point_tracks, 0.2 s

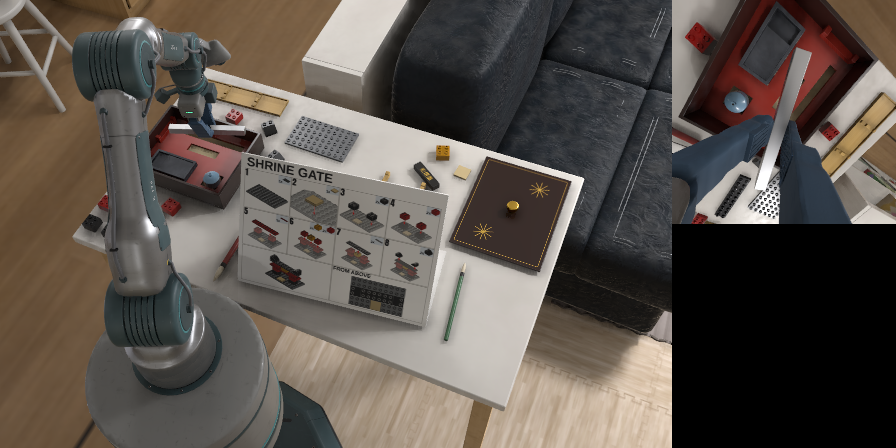R -300 -231 1705, 8 49 87, 8 -87 48, 15. Base. Camera 1376, -7 -56 -82
0: (193.9, 91.0, 1.601)
1: (205.3, 130.2, 1.696)
2: (207.8, 118.0, 1.713)
base: (0.000, 0.000, 0.000)

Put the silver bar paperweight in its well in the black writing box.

0: (192.0, 85.8, 1.631)
1: (204.2, 121.8, 1.731)
2: (207.2, 115.0, 1.740)
